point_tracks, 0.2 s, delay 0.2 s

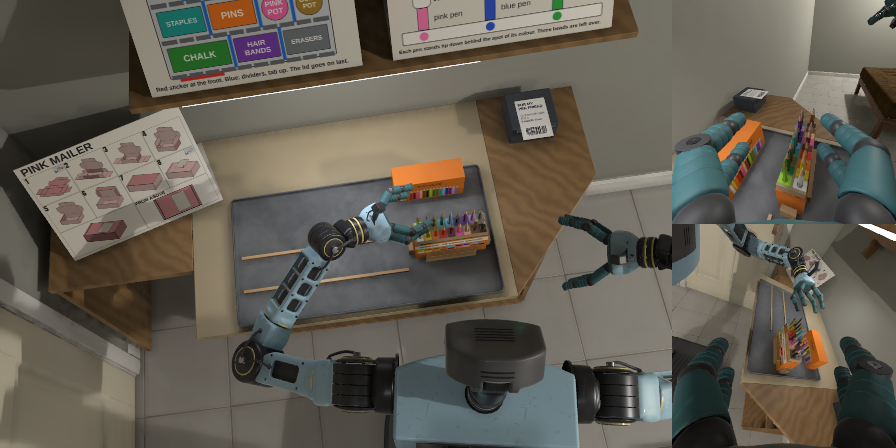R 470 57 1459, -82 2 57, -10 -99 -11, 112, tips 19 -66 131, 19 66 131, -19 66 131, -19 -66 131. L 178 -32 1624, 89 -32 32, 42 83 -36, 77, tips 19 46 131, 19 -47 131, -19 -47 131, -19 46 131. Base. Camera 1729, -10 -38 -92
0: (631.6, 251.4, 1.391)
1: (570.7, 283.2, 1.466)
2: (566.7, 218.7, 1.452)
3: (0.019, -0.066, 0.131)
4: (0.019, 0.066, 0.131)
5: (-0.019, 0.066, 0.131)
6: (-0.019, -0.066, 0.131)
10: (367.1, 225.5, 1.586)
11: (424.3, 226.6, 1.607)
12: (404.5, 190.8, 1.641)
13: (0.019, 0.046, 0.131)
14: (0.019, -0.047, 0.131)
15: (-0.019, -0.047, 0.131)
16: (-0.019, 0.046, 0.131)
base: (0.000, 0.000, 0.000)

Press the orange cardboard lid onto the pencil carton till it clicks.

0: (631.8, 251.4, 1.391)
1: (570.9, 283.2, 1.466)
2: (566.9, 218.7, 1.452)
10: (381.5, 173.2, 1.594)
11: (425.0, 189.8, 1.657)
12: (415.1, 161.8, 1.682)
13: (0.019, 0.033, 0.130)
14: (0.019, -0.030, 0.130)
15: (-0.019, -0.030, 0.130)
16: (-0.019, 0.028, 0.130)
